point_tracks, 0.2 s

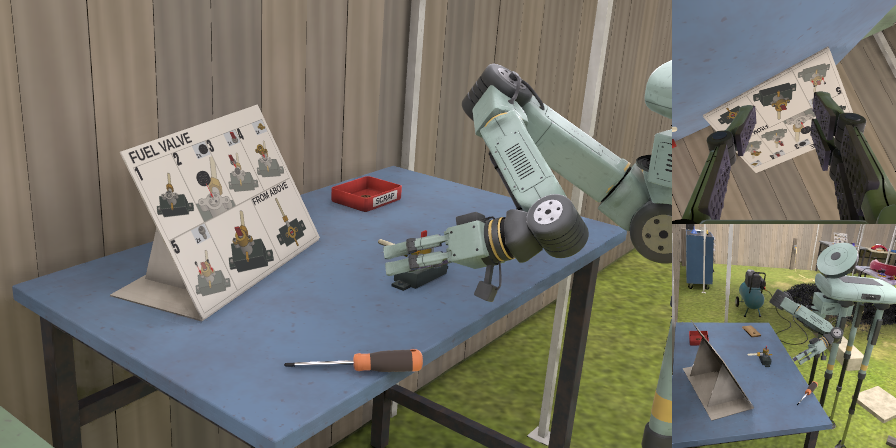R 109 59 1283, -82 23 52, -56 -18 -81, 51. Base. Camera 631, 3 -94 -35
0: (475.1, 244.6, 1.220)
1: (415.9, 264.2, 1.312)
2: (393.4, 257.8, 1.254)
base: (0.000, 0.000, 0.000)

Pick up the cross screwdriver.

0: (479.0, 260.7, 1.211)
1: (412.9, 274.0, 1.295)
2: (395.0, 272.4, 1.232)
